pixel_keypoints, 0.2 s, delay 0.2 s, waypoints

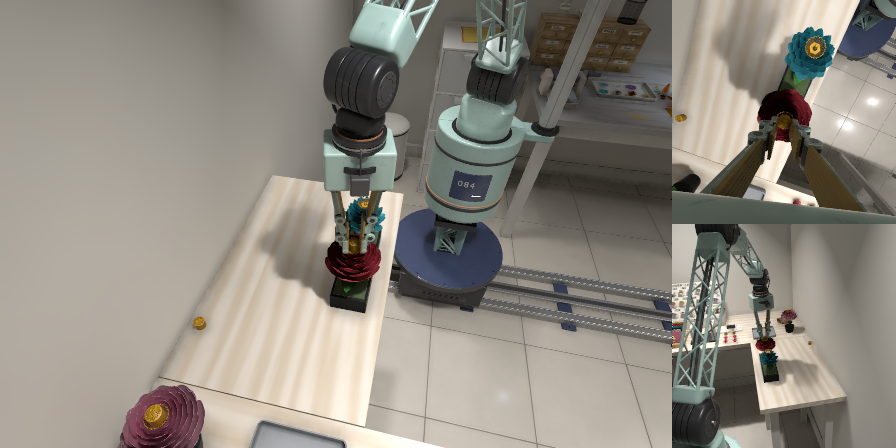R 38 34 808, 0 71 70, 100 -2 1, 24. Base. Camera 788, 0 -71 -70

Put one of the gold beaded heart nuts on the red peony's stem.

R518456502508520506525523498 B500500500
